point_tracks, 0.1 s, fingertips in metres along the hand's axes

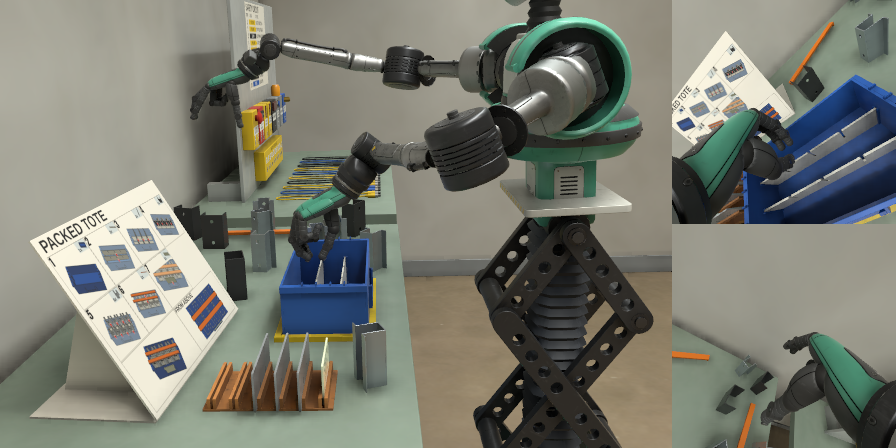R -295 -261 1754, -16 95 28, -98 -20 9, 96, tips 15 -12 123, 23 106 124, 6 106 125, -10 40 66, -21 39 59. L -39 56 1335, -2 98 21, 100 3 -8, 11, tips 15 -34 124, 24 -60 125, 6 -60 125, -10 -40 66, -22 -39 59. Base. Camera 507, -4 -97 -25
0: (221.9, 69.3, 1.721)
1: (238.7, 122.2, 1.749)
2: (193.9, 113.7, 1.760)
3 thumb: (0.015, -0.012, 0.123)
4 index: (0.023, 0.106, 0.124)
5 middle: (0.006, 0.106, 0.125)
6 ring: (-0.010, 0.040, 0.066)
7 little: (-0.021, 0.039, 0.059)
10: (314.8, 189.9, 1.309)
11: (322.4, 252.9, 1.334)
12: (305.9, 252.3, 1.336)
13 thumb: (0.015, -0.034, 0.124)
14 index: (0.024, -0.060, 0.125)
15 middle: (0.006, -0.060, 0.125)
16 ring: (-0.010, -0.040, 0.066)
17 little: (-0.022, -0.039, 0.059)
base: (0.000, 0.000, 0.000)

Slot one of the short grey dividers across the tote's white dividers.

5 middle: (0.005, 0.106, 0.125)
6 ring: (-0.010, 0.041, 0.066)
7 little: (-0.021, 0.038, 0.060)
10: (314.1, 184.6, 1.304)
11: (323.6, 248.0, 1.328)
12: (303.3, 247.2, 1.331)
13 thumb: (0.015, -0.028, 0.124)
14 index: (0.024, -0.066, 0.125)
15 middle: (0.006, -0.067, 0.125)
17 little: (-0.021, -0.039, 0.059)
